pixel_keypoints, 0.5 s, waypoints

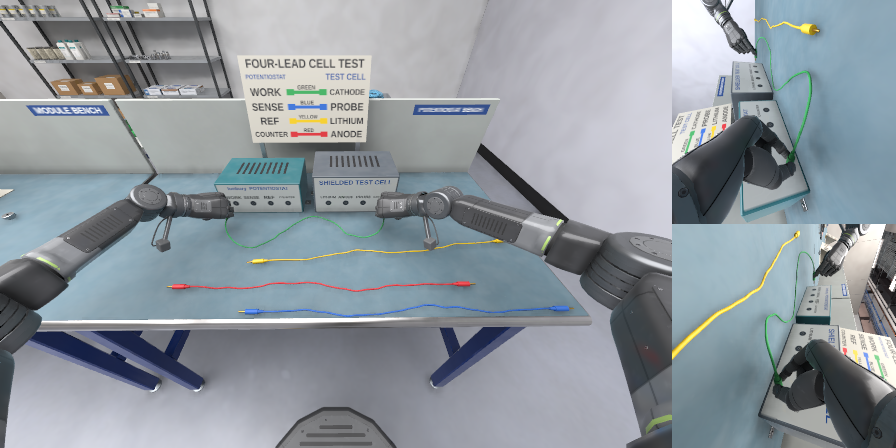R 159 -34 730, 5 4 100, -100 -4 5, 0, tips 17 37 124, 16 58 126, 7 45 62, -10 43 55, -22 42 50. L -350 -31 723, -5 4 100, -100 6 -6, 1, tips 16 -34 124, 16 -55 125, 6 -45 62, -10 -43 56, -22 -42 51. Base. Head 0 40. Camera 523, 0 -73 -68

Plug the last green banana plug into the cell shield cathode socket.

R556477504550482504541483502t501520493i503480492m500500500r500500500l501499501 L372479505392483505396484504t501481493i504519492m500500500r500500500l500500500 B500500500
